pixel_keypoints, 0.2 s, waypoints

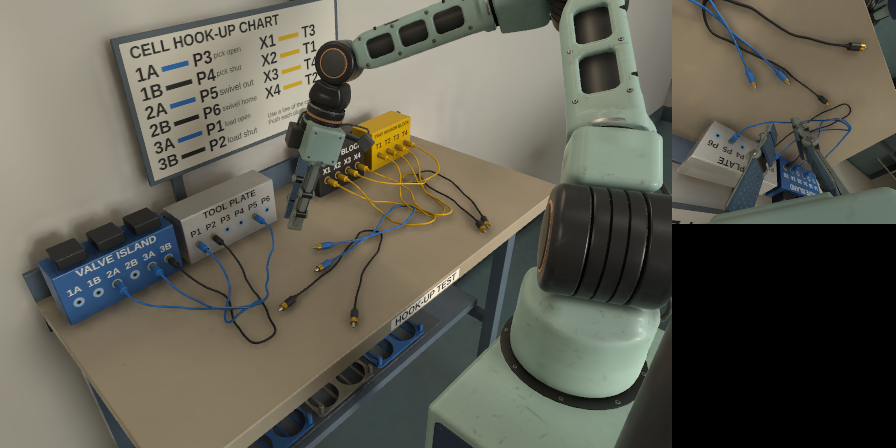R -75 -19 934, -29 85 45, 25 52 -82, 28. Base. Camera 620, -4 -83 -55

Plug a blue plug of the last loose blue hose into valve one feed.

R492392532472469530477488531 B500500500
